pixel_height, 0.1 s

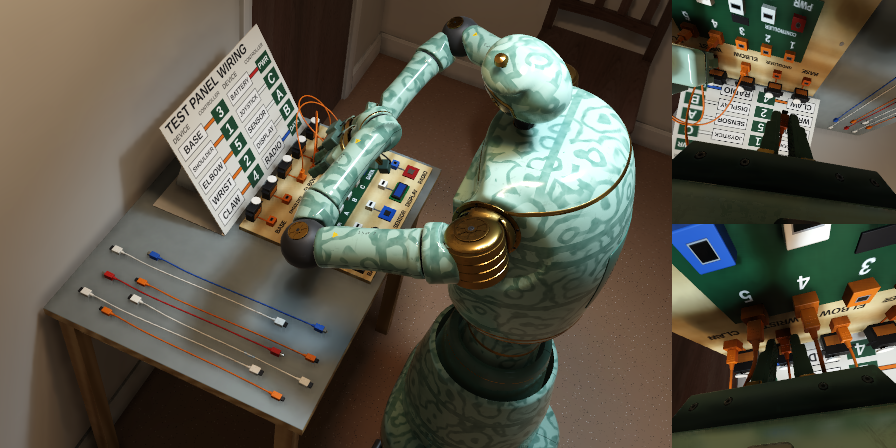R 85 1392 1417, -56 79 25, -41 0 -91, 20. L 70 1252 1226, -54 81 23, -41 -1 -91, 12. Base. Camera 1433, 7 76 65, 100 -9 0

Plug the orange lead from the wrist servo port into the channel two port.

R320152041500500500507 L316168180500500500488 B500500500
